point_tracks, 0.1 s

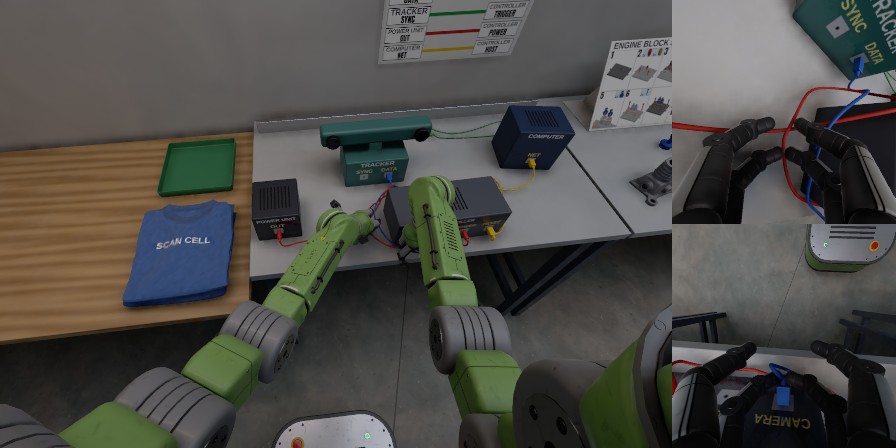R 222 82 892, 9 57 82, -98 21 -4, 59, tips 18 -38 147, 18 38 147, -18 8 143, -18 -9 144. L 86 8 964, 33 -1 95, 74 -62 -26, 20, tips 18 18 146, 18 -18 146, -18 -8 144, -18 9 144. Base. Head -6 55. Camera 1674, 0 -57 -82
0: (422.1, 228.7, 0.794)
1: (430.6, 250.0, 0.894)
2: (402.4, 256.2, 0.891)
3: (0.018, -0.038, 0.147)
4: (0.018, 0.038, 0.147)
5: (-0.018, 0.008, 0.143)
6: (-0.018, -0.009, 0.144)
10: (352.9, 226.8, 0.851)
11: (369.3, 221.6, 0.959)
12: (358.9, 230.0, 0.969)
13: (0.018, 0.018, 0.146)
14: (0.018, -0.018, 0.146)
15: (-0.018, -0.008, 0.144)
16: (-0.018, 0.009, 0.144)
base: (0.000, 0.000, 0.000)
head: (-0.106, 0.958)

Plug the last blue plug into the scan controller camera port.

0: (422.2, 229.2, 0.794)
1: (430.6, 250.2, 0.894)
2: (402.2, 256.3, 0.891)
5: (-0.018, -0.006, 0.136)
6: (-0.018, 0.007, 0.136)
10: (352.9, 226.7, 0.852)
11: (369.2, 221.6, 0.960)
12: (358.9, 229.9, 0.971)
15: (-0.018, 0.007, 0.136)
16: (-0.018, -0.006, 0.136)
head: (-0.106, 0.957)
